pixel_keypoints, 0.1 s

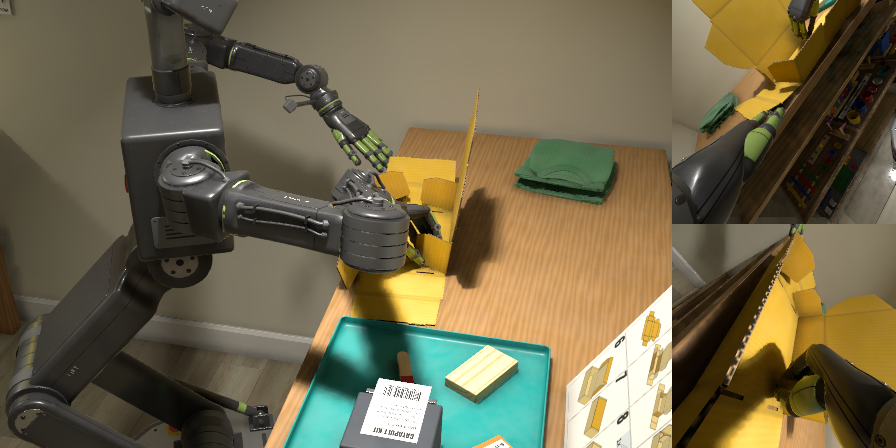R 161 63 1617, 49 84 23, 43 -47 77, 0, tips 15 41 123, 18 53 125, 3 51 124, -13 49 121, -27 49 109. L 34 -129 1977, 10 88 47, -77 -24 59, 30, tips 55 -104 75, 27 -143 97, 3 -153 103, -17 -144 97, -40 -121 88. Base. Camera 1732, -2 -86 -50

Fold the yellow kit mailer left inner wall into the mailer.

R554473502581558501585551501t503528486i501481492m501494496r500498499l500500500 L513335497511403500528412496t500500500i500500500m500499498r499500500l500500499 B500500500
